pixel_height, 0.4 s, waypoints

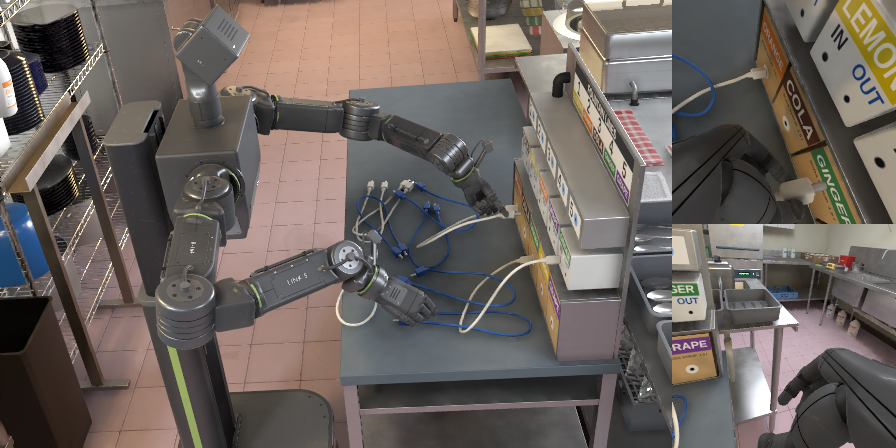R 78 967 1148, 37 82 44, 76 0 -65, 18, tips 12 18 105, 13 60 105, 6 37 62, -8 34 55, -18 33 50. L 300 1015 1521, 59 55 -59, -14 -65 -75, 4, tips 12 -27 104, 13 -51 105, 6 -37 53, -8 -35 47, -18 -36 43. Base. Camera 1178, -5 55 83, 100 9 0

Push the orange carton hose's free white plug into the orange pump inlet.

R422307211500500500499t500500500i500500500m500500500r500500500l500500500 L516200194483487506496t504480493i504519492m500500500r499499499l500500500 B500500500
